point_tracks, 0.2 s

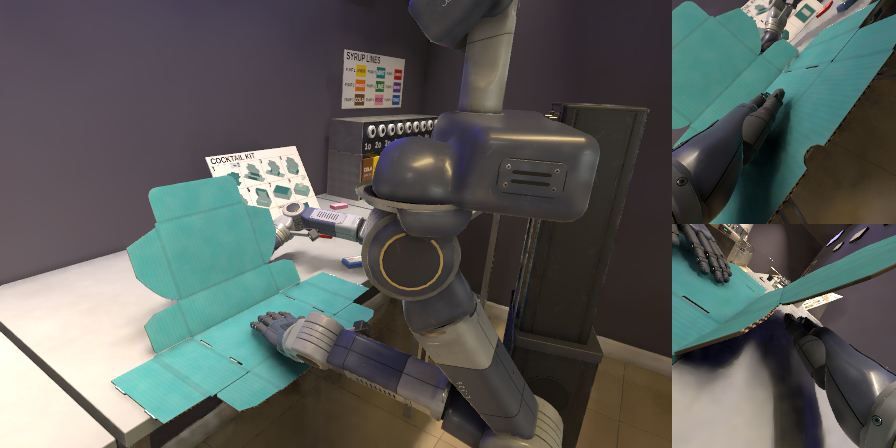R -223 153 1097, -30 95 -8, -49 -22 -84, 30, tips 55 104 75, 27 143 97, 4 154 102, -18 145 97, -40 122 85. L -96 273 849, -18 80 58, 39 60 -70, 30, tips 56 -104 74, 26 -144 97, 4 -154 102, -18 -145 98, -40 -123 85. Base. Camera 1368, 4 -95 -31
0: (263.9, 237.7, 1.107)
1: (255.6, 282.6, 1.118)
2: (243.0, 280.5, 1.076)
3: (0.055, 0.104, 0.075)
4: (0.027, 0.143, 0.097)
5: (0.004, 0.154, 0.102)
6: (-0.018, 0.145, 0.097)
7: (-0.040, 0.122, 0.085)
10: (295.1, 318.8, 0.780)
11: (291.4, 368.7, 0.832)
12: (283.7, 348.4, 0.867)
13: (0.056, -0.104, 0.074)
14: (0.026, -0.144, 0.097)
15: (0.004, -0.154, 0.102)
16: (-0.018, -0.145, 0.098)
17: (-0.040, -0.123, 0.085)
base: (0.000, 0.000, 0.000)

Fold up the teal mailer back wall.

0: (259.1, 241.3, 1.085)
1: (250.7, 287.0, 1.096)
2: (237.4, 285.1, 1.055)
4: (0.028, 0.144, 0.096)
5: (0.004, 0.153, 0.102)
10: (298.4, 320.6, 0.775)
11: (295.0, 371.1, 0.826)
12: (286.7, 350.7, 0.861)
13: (0.056, -0.105, 0.074)
